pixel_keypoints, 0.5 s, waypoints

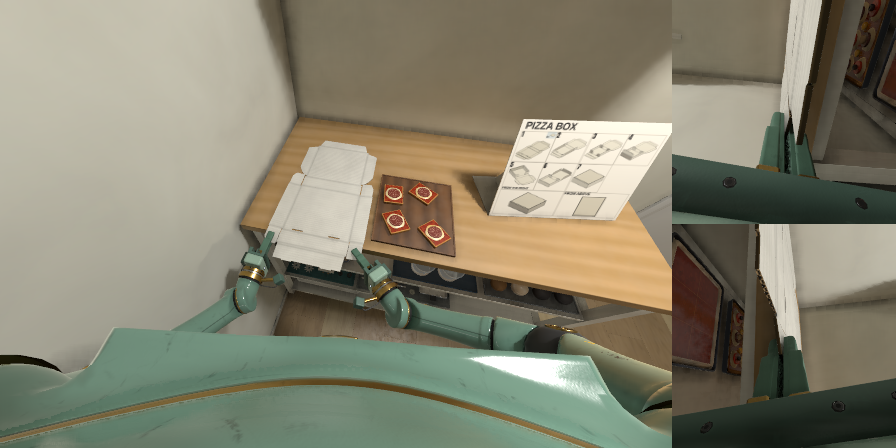R 61 91 688, -52 -66 54, -13 -57 -81, 2. L -210 39 722, 23 -81 54, -12 52 84, 2. Base. Camera 1512, 0 -55 -83

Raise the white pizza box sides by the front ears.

R542582461520544496517537489 L418566492434518497435512487 B500500500
